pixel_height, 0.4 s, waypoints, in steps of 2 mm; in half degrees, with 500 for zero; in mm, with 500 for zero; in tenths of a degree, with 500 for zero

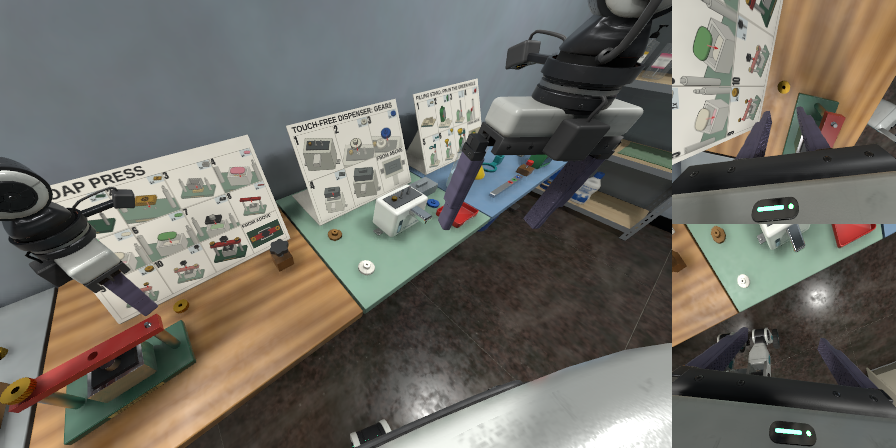R 239 240 257, 0 100 0, 100 0 2, 128. L -377 408 210, 0 100 -1, 86 0 -51, 46. Base. Camera 1287, 0 70 72, 100 0 0

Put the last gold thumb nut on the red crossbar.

R490218523 L168294421501444500500 B500500500
